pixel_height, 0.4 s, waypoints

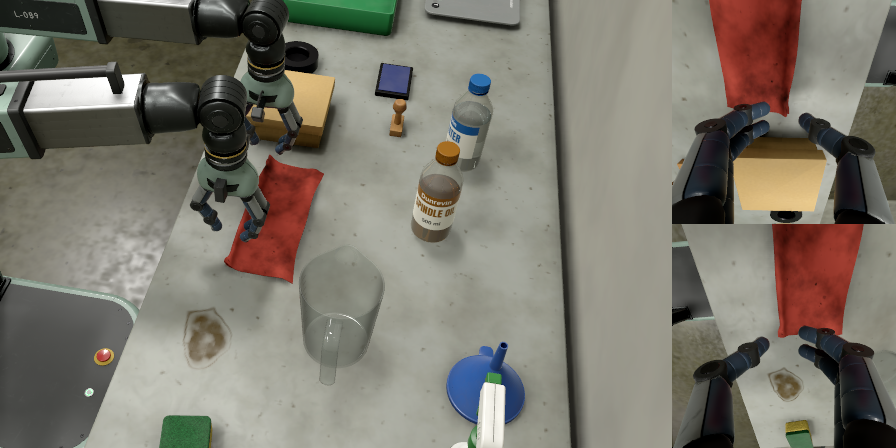R -112 907 788, 1 100 0, 98 -1 -18, 32, tips 0 -25 146, 12 24 147, -12 24 147. L -67 910 993, 1 100 0, -98 1 19, 32, tips 0 25 145, 12 -23 147, -12 -24 147. Camera 991, 4 75 66, 100 -6 0

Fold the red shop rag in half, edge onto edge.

R233251017501501499500t500500500i500500500m500500500 L268164017500499500501t500500500i500500500m500500500
